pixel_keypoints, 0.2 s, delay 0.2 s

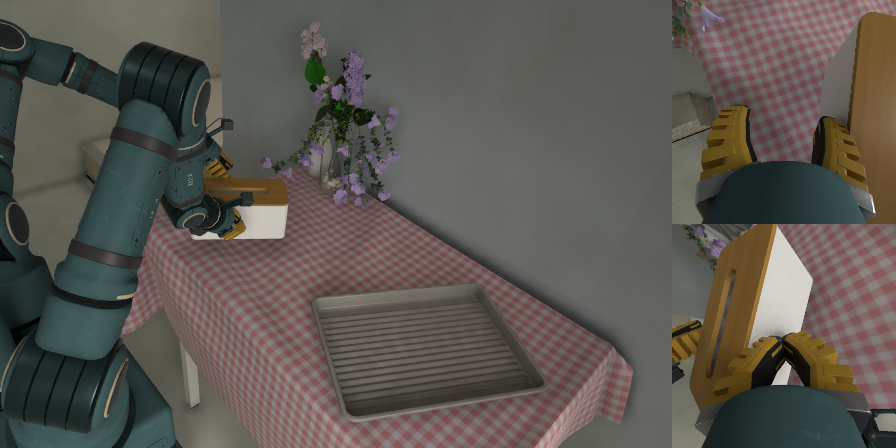R -225 -4 1105, 28 16 95, 45 85 -27, 0. L -275 -124 1259, 50 62 61, 25 57 -78, 64. Camera 779, 11 -81 -57

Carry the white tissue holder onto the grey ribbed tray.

R407510461430512467435528465 L391400457425466455420437463
